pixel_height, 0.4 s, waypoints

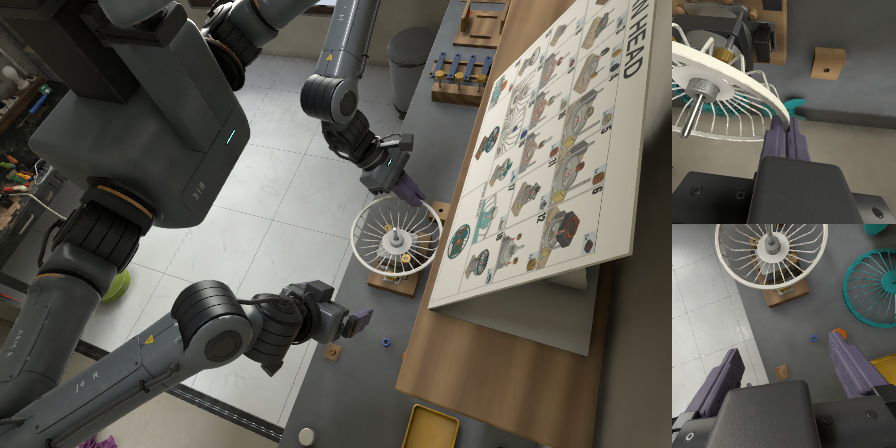R -138 690 246, 26 86 43, 86 0 -52, 94. L 7 764 484, 55 78 -30, 50 -1 87, 5. Base. Camera 907, -18 85 49, 98 20 0

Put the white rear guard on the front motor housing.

R338302216 L414198143500500500510 B500500500
